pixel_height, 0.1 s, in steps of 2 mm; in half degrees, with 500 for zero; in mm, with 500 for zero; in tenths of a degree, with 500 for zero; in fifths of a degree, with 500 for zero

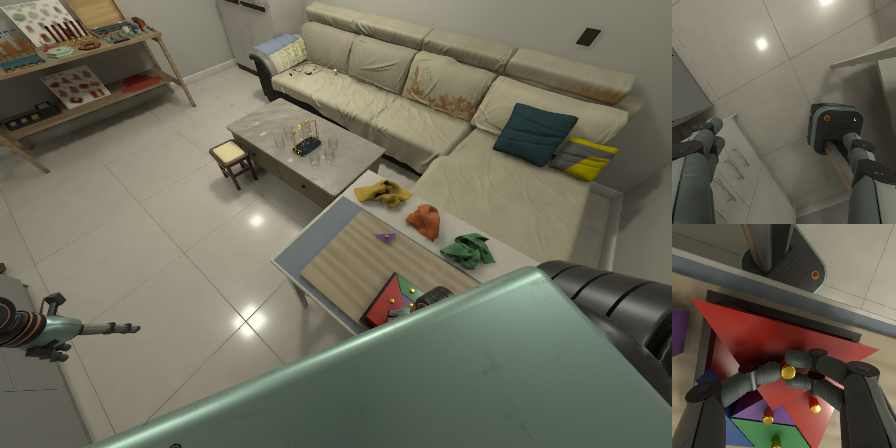R 203 763 126, -12 99 -3, -93 -10 36, 2, tips 0 -10 129, 12 9 131, -12 8 131. L -574 605 70, 0 100 0, 94 0 34, 126, tips 0 75 145, 12 -74 147, -12 -74 147. Base. Head -20 56. Camera 1635, 0 83 56, 100 0 0

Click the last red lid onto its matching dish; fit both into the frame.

R399326433500500500498t500507496i500493496m500494496 L097339515 B500500500
